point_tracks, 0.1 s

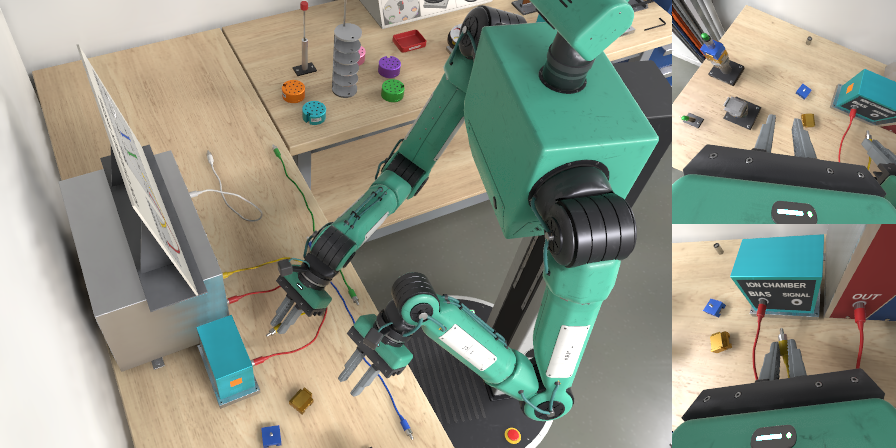R -117 211 1421, -54 78 30, -64 -62 46, 12. L 28 290 1237, -52 78 36, -62 -63 46, 25. Base. Camera 1327, 4 -61 -79
0: (309.3, 280.2, 1.384)
1: (283.8, 328.8, 1.413)
2: (274.6, 318.2, 1.428)
10: (386.4, 334.3, 1.194)
11: (342.8, 372.3, 1.247)
12: (358.4, 390.5, 1.226)
base: (0.000, 0.000, 0.000)

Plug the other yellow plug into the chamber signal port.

0: (301.0, 287.7, 1.381)
1: (269.5, 329.8, 1.419)
2: (265.2, 322.4, 1.429)
10: (386.5, 334.3, 1.194)
11: (342.9, 372.3, 1.247)
12: (358.5, 390.5, 1.226)
